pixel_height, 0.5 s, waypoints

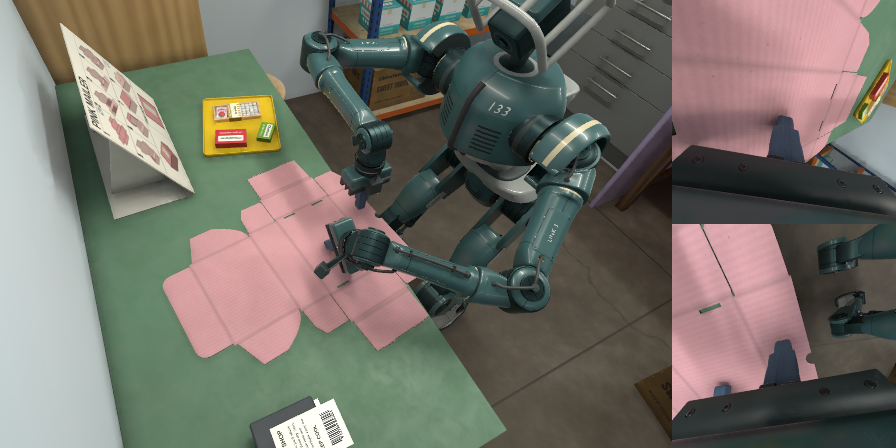R 117 795 689, -3 100 -1, 87 3 50, 0. L 44 806 569, -33 76 56, -38 -65 66, 0. Base. Camera 823, 6 79 61, 100 -7 0

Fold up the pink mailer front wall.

R364200030493496511523 L329243015500500500501
